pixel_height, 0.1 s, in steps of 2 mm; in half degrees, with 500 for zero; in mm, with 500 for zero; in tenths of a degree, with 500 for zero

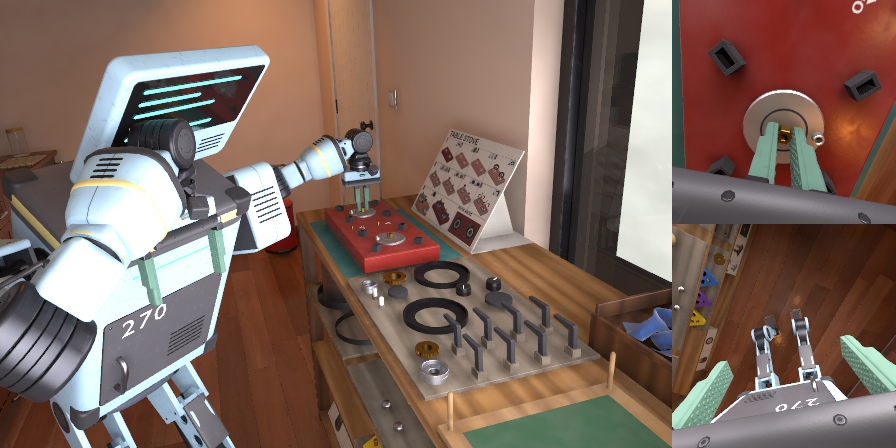R -251 329 724, 0 100 0, -60 0 -80, 110. L 43 506 1576, -1 100 -1, -98 -1 -22, 14. Base. Camera 1479, -3 33 94, 100 8 0

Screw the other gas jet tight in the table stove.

R188279575 L361205487500540500496 B500500500
